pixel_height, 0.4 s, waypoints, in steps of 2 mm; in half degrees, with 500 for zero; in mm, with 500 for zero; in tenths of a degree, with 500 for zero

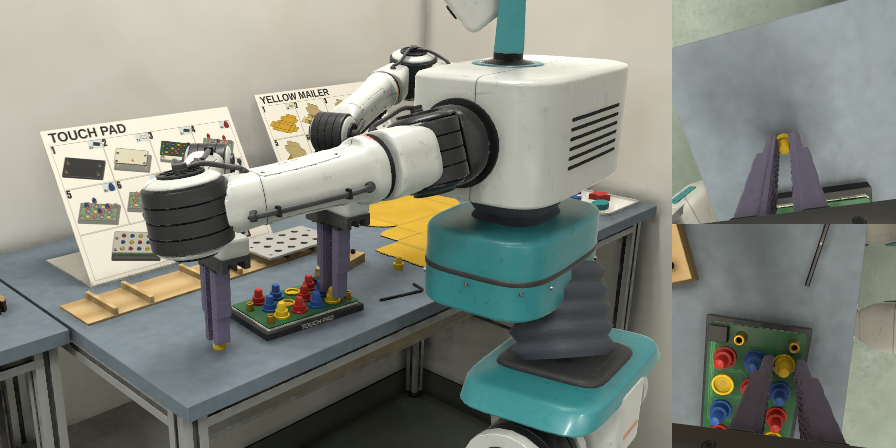R -4 487 1187, 0 100 -1, 61 0 -79, 23. L -177 508 1055, 0 100 0, -62 0 79, 12. Base. Camera 1354, 0 30 95, 100 0 0

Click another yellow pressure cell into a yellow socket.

R336272444501500500503 L217332423500500500488 B500500500
